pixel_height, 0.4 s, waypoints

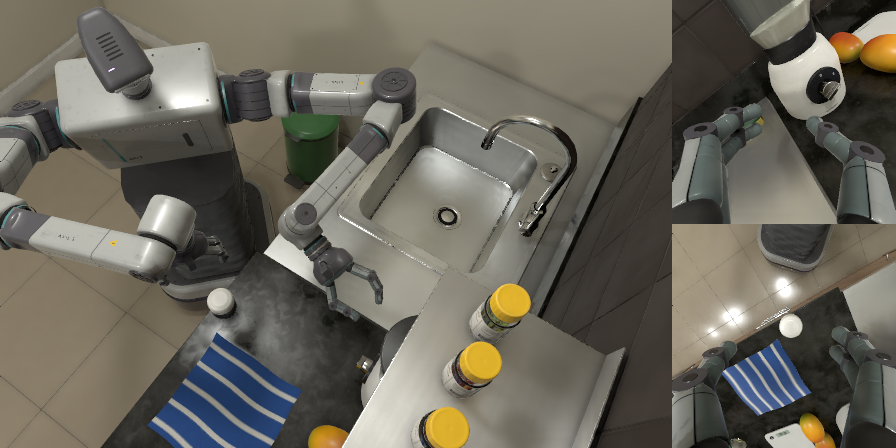R -278 959 410, -6 99 9, 86 1 51, 106, tips 0 -63 146, 12 60 147, -12 60 147. L 85 1046 358, 65 36 -67, -74 51 -44, 49, tips 0 34 145, 12 -33 146, -12 -32 146. Camera 1192, 2 88 47, 100 -2 0

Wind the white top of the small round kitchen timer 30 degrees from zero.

R212284145504487501482t500510500i500492500m500492500 L373284162499520500501t500500500i500500500m500500500
